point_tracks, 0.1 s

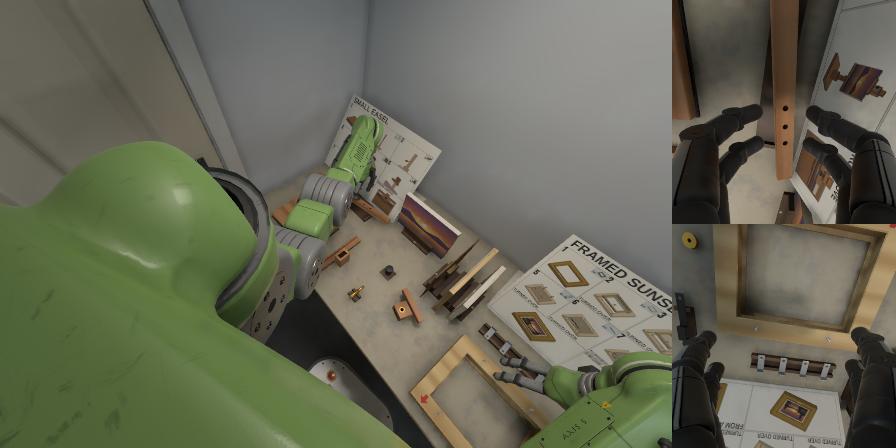R 424 362 541, 0 57 82, -75 -55 38, 126, tips 18 -74 147, 18 74 147, -18 74 147, -18 -74 147. L 87 -123 943, -1 56 83, 67 -61 42, 41, tips 18 28 147, 18 -29 146, -18 -29 146, -18 28 147. Base. Head 42 55. Camera 790, 0 -57 -82
0: (581.4, 393.6, 0.442)
1: (574.5, 424.0, 0.513)
2: (502.0, 368.4, 0.568)
3: (0.018, -0.074, 0.147)
4: (0.018, 0.074, 0.147)
5: (-0.018, 0.074, 0.147)
6: (-0.018, -0.074, 0.147)
10: (361.6, 165.1, 0.843)
11: (363.7, 184.9, 0.955)
12: (353.2, 194.1, 0.930)
13: (0.018, 0.028, 0.147)
14: (0.018, -0.029, 0.146)
15: (-0.018, -0.029, 0.146)
16: (-0.018, 0.028, 0.147)
base: (0.000, 0.000, 0.000)
head: (0.726, 0.965)

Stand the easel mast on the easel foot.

0: (579.3, 394.3, 0.446)
1: (572.8, 424.3, 0.518)
2: (501.0, 369.2, 0.573)
10: (361.2, 166.4, 0.848)
11: (363.4, 186.0, 0.961)
12: (352.9, 195.2, 0.935)
16: (-0.018, 0.028, 0.146)
